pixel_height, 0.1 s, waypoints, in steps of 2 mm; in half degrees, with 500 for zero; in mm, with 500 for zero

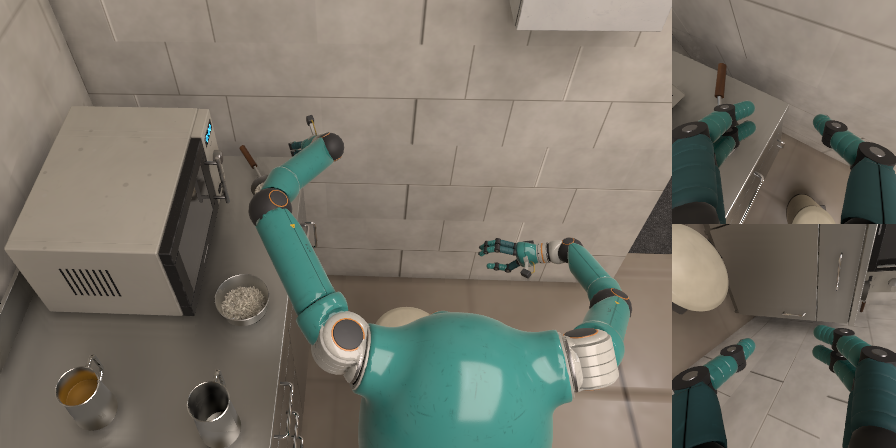R 413 1548 1094, -88 42 21, -41 -91 9, 59, tips 0 -39 145, 12 38 146, -12 38 146. L -110 1263 1298, -28 64 71, 93 0 37, 59, tips 0 39 146, 12 -37 147, -12 -37 147. Camera 2309, -2 78 62, 100 3 0

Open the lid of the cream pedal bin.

R486260373500500499501t500500500i500500500m500500500 L308143524500500499501t500501500i500500500m500500500
